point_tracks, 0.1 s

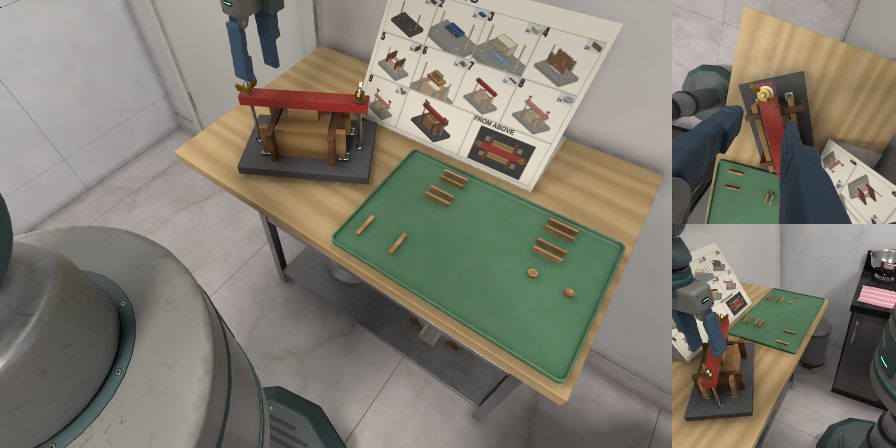R -122 -299 745, 4 60 80, 61 -65 46, 50. Camera 1412, -5 -60 -80
0: (255.0, -9.8, 0.649)
1: (254.6, 68.8, 0.729)
2: (280.8, 50.7, 0.761)

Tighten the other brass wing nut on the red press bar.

0: (273.1, -9.2, 0.646)
1: (272.8, 70.5, 0.724)
2: (294.3, 50.9, 0.760)
